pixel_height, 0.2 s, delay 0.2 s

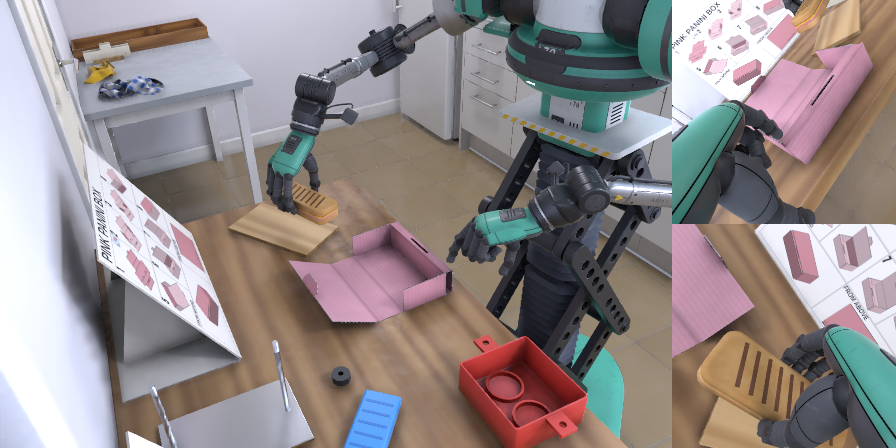R -116 588 998, 7 99 8, -67 10 -74, 52, tips 16 12 124, 21 79 125, 4 79 125, -12 78 121, -27 76 109. L 201 626 801, -29 96 4, 95 29 -11, 55, tips 15 1 124, 15 -94 126, 6 -43 74, -10 -40 66, -21 -39 59. Base. Camera 690, -4 55 84, 100 8 0

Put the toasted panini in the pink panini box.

R337211107500515500485t500514499i500493500m500495499r500499501l500501500 L477262065500500500501t499499500i500500500m500500500r500500499l500500500 B500500500
